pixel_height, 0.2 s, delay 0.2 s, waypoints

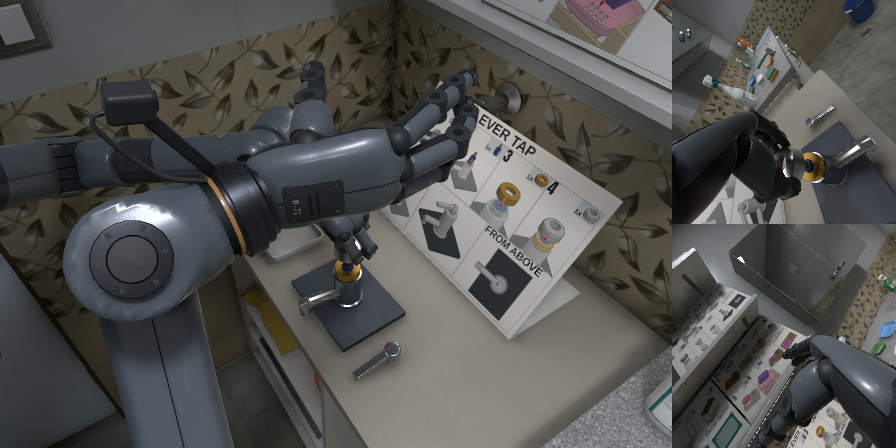R 37 200 344, 33 -7 94, 94 -2 -33, 96, tips 17 -13 122, 29 106 123, 6 107 125, -18 107 121. L 15 622 558, 22 95 20, -69 1 73, 44, tips 17 -16 124, 26 -76 125, 6 -77 125, -13 -42 56. Camera 780, 0 72 70, 100 0 0

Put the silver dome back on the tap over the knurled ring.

R383085579 L344252141500501500486t501482497i499509499m500510498r500500500
